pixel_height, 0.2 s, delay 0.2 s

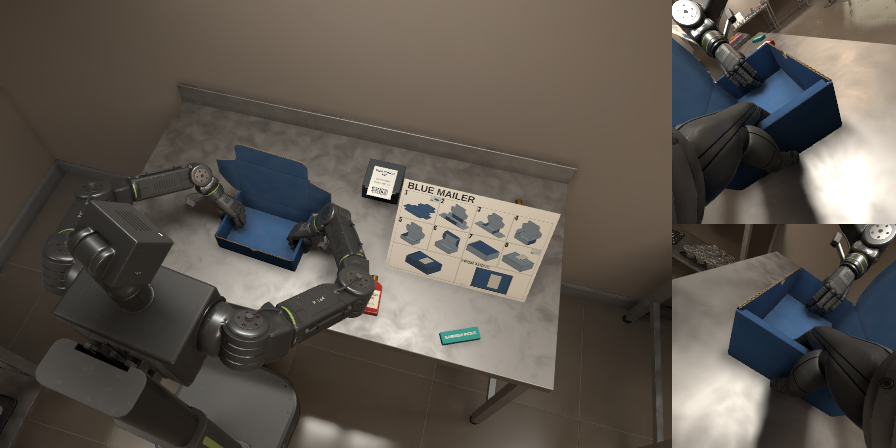R -112 1427 734, -7 98 -20, -94 0 34, 19, tips 11 24 105, 17 53 105, 3 58 105, -11 52 102, -25 54 92. L -332 1426 818, -6 98 -17, -94 0 35, 18, tips 15 -26 105, 18 -55 105, 4 -58 105, -11 -53 102, -24 -55 92. Base. Camera 1444, 0 87 50, 100 0 0

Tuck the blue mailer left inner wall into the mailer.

R300248013500500500485t502506499i500500500m500501500r500500500l502500500 L231224015500500500485t498494499i500500500m500500500r500500500l501500500 B500500500
